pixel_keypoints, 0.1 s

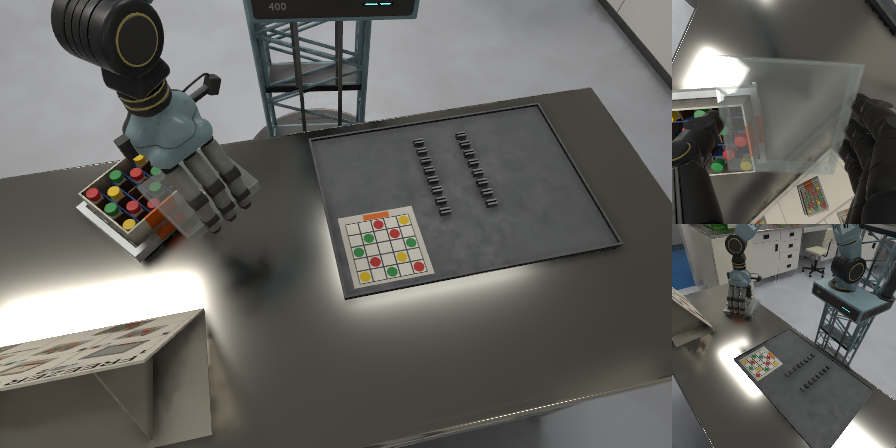R -224 -67 719, 7 51 86, 72 57 -39, 135, tips 0 -79 177, 30 79 179, 0 79 179, -30 78 178. Camera 1583, 0 -51 -86

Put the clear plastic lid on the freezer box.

R289350511298396504351459516t500528503i500484503m500484503r500481503
